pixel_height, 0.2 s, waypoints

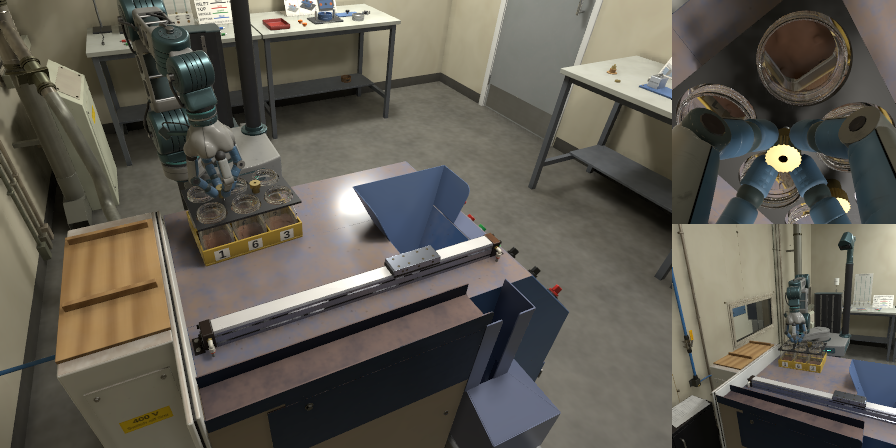R -258 552 837, 8 100 -4, 80 -4 60, 19, tips 0 -19 158, 19 0 157, 0 19 157, -19 0 157. Base. Camera 696, 1 62 79, 100 -1 0

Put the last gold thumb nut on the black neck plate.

R221187141503500505485t500508496i488501494m500486493r512501494 B500500500
